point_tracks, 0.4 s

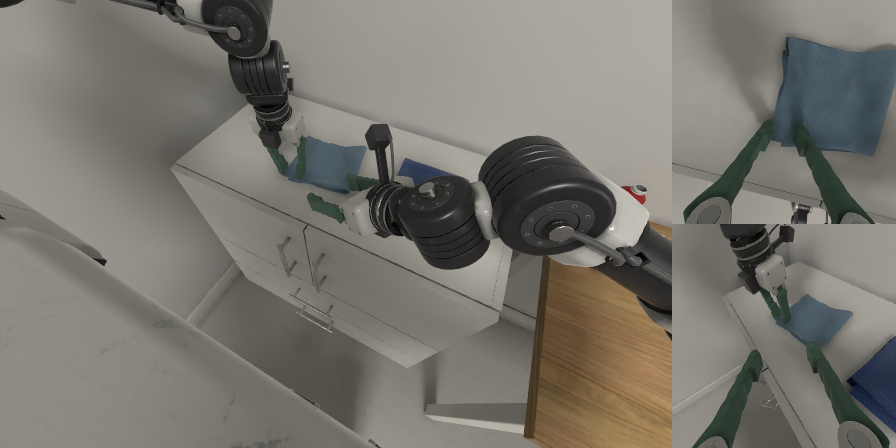R -2 -58 491, -45 -23 86, 83 -47 31, 70. L -107 -135 643, 5 44 90, 94 28 -19, 31. Camera 1277, 0 -56 -83
0: (371.4, 201.8, 0.388)
1: (313.4, 202.3, 0.477)
2: (353.8, 181.4, 0.505)
10: (278.6, 129.4, 0.535)
11: (300.4, 169.4, 0.638)
12: (281.2, 164.3, 0.648)

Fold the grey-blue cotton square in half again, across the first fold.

0: (371.4, 201.9, 0.388)
1: (313.4, 202.6, 0.477)
2: (353.8, 181.7, 0.506)
10: (279.2, 132.4, 0.541)
11: (300.8, 171.5, 0.644)
12: (281.8, 166.4, 0.654)
